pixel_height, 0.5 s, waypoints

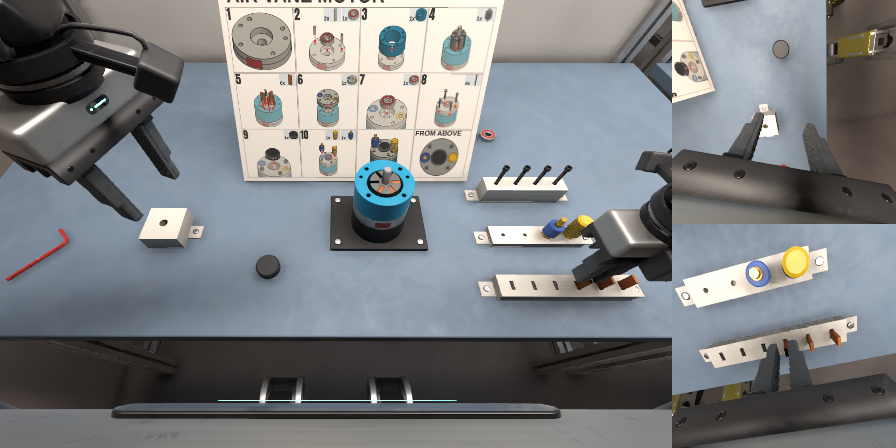R 354 386 167, 1 100 -1, 100 -1 0, 13. L -199 246 204, 0 100 0, -36 0 -93, 50. Base. Head 0 57. Camera 438, 0 84 54, 100 0 0

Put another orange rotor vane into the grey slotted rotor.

R588274046500500500499 L147187193501498500500 B499500500 E500500
